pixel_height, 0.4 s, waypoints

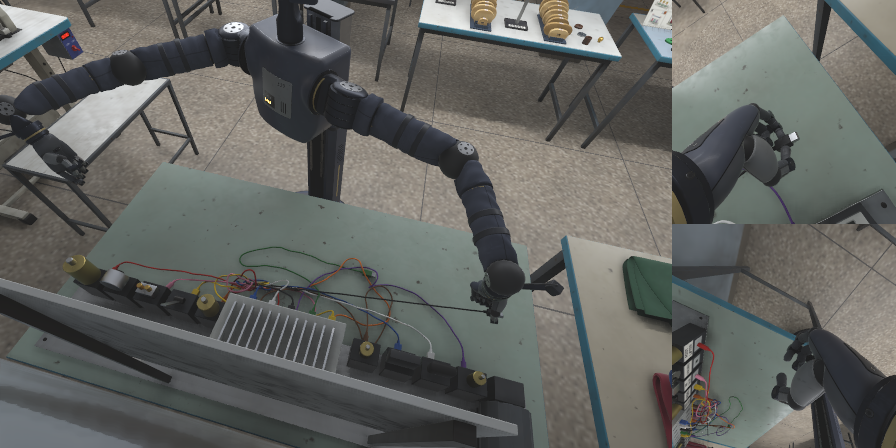R -680 710 620, 85 34 -41, -31 94 15, 10, tips 18 29 107, 18 65 108, 6 43 74, -10 41 66, -22 40 59. L 446 798 277, 11 87 -48, -29 -44 -85, 4, tips 19 -33 106, 19 -59 108, 7 -46 63, -10 -43 56, -22 -42 50. Base. Camera 862, 4 82 57, 100 -5 0

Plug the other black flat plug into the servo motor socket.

R082178153t500500499i500501500m500500500r500500500l500500500 L490315064500500500496t503481488i504519487m500500500r500500500l501500500 B500500500
